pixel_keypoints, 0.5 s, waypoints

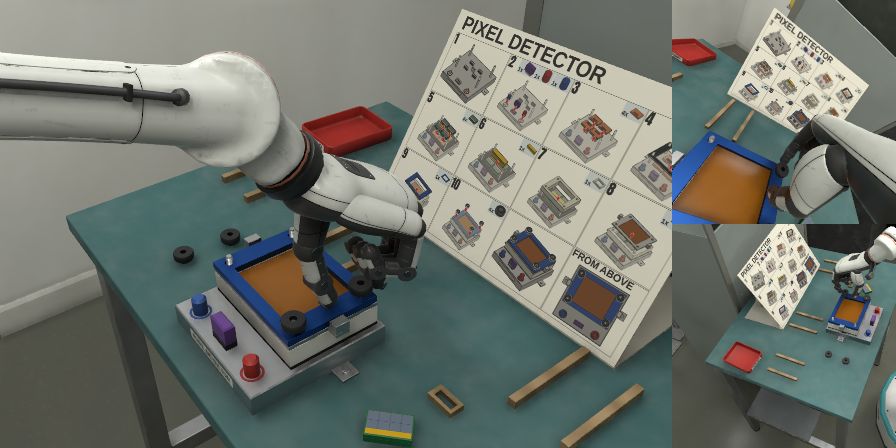R 20 65 789, 0 81 59, 88 -28 38, 23, tips 22 35 177, 21 98 178, 9 62 105, -14 57 94, -30 55 84. Base. Camera 611, -2 -81 -59

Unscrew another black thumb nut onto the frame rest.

R517451502500586512535586491t500501499i500497500m500501500r500500500l500500499 B500500500
